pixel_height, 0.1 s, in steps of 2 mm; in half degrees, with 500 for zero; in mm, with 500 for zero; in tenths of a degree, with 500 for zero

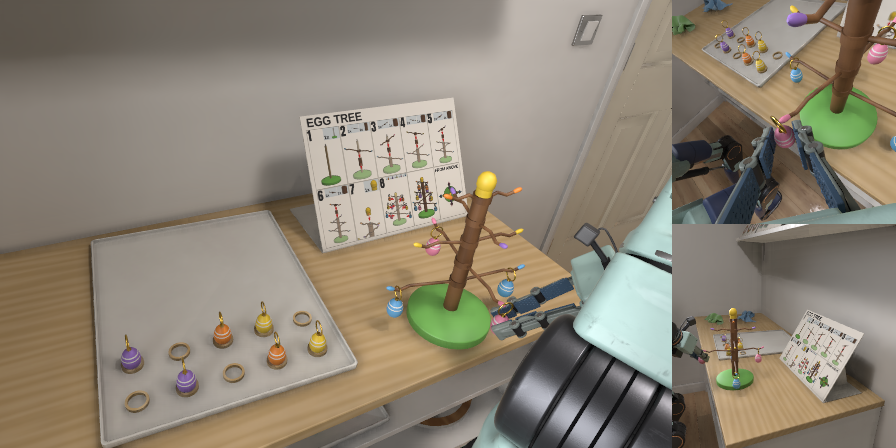R 314 539 539, -71 69 15, 22 1 97, 27. Base. Camera 1424, 4 57 82, 100 -7 0

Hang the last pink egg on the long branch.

R498314439500501500490 B500500500
